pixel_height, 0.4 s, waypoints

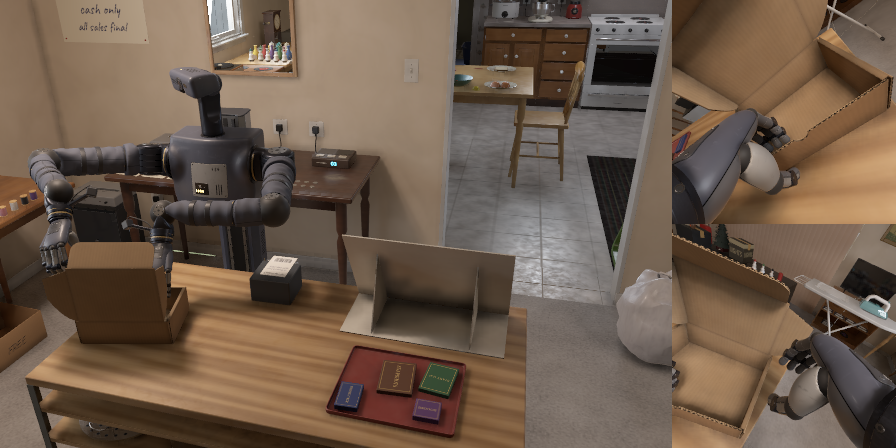R -704 779 1384, 30 94 -15, -9 -13 -99, 45, tips 15 17 124, 21 77 125, 4 77 125, -12 78 122, -28 80 109. L -521 888 1437, 0 100 -1, 4 1 100, 38, tips 15 -19 124, 21 -72 126, 4 -73 125, -12 -73 122, -28 -77 109. Base. Camera 945, -1 43 90, 100 3 0

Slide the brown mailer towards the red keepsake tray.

R075268166500499500501t500501500i500500500m500500500r500500500l500500500 L156291057500500500487t500495500i500510500m499507500r500510500l500508500 B500500500
